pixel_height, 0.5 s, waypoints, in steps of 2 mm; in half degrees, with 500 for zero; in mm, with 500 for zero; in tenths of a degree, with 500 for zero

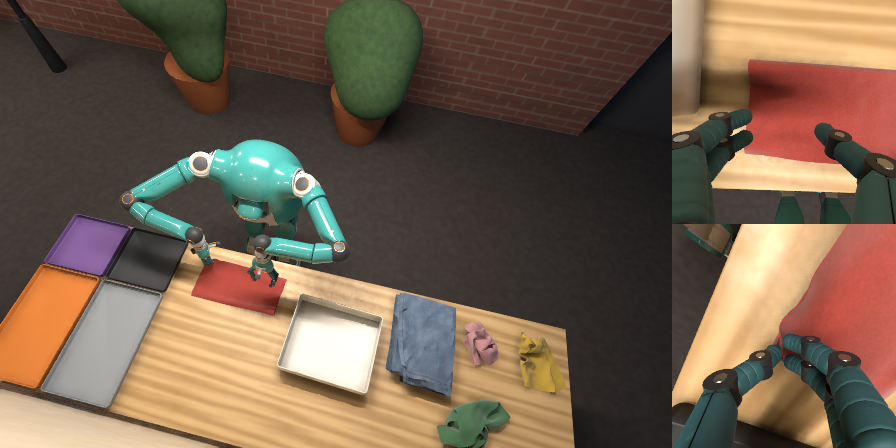R -520 1649 698, 2 100 -5, 37 -5 -93, 0, tips 0 -9 147, 12 7 148, -12 7 148. L -235 1535 558, -7 95 -30, -97 0 23, 59, tips 0 38 146, 12 -38 147, -12 -38 147. Base. Camera 2483, 5 87 48, 100 -5 0

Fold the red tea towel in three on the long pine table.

R207257417500500500510t500491498i500511498m500510498 L262280474500500500501t500500500i500500500m500500500 B500500500
